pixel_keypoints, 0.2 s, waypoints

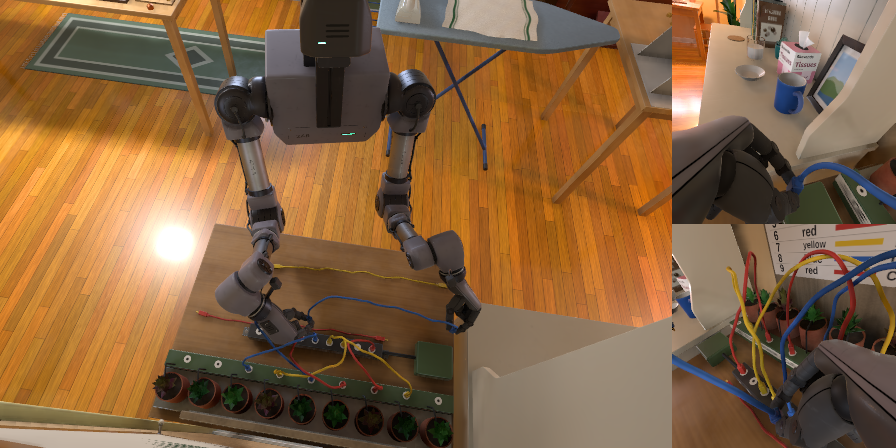R -74 250 1018, 55 3 83, 33 91 -25, 0, tips 8 39 123, 21 55 126, 5 45 62, -12 43 56, -28 40 51. L 305 267 1019, -32 89 33, -95 -30 -11, 0, tips 15 -37 124, 21 -57 125, 5 -45 63, -12 -43 55, -28 -40 51. Base. Camera 1158, 3 -48 -87

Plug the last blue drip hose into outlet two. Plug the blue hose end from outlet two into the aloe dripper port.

R440657499t509522491i498477488m500499501r500500500l500500500 L630671473t506479491i498520490m500501501r500500500l500501501 B499500500
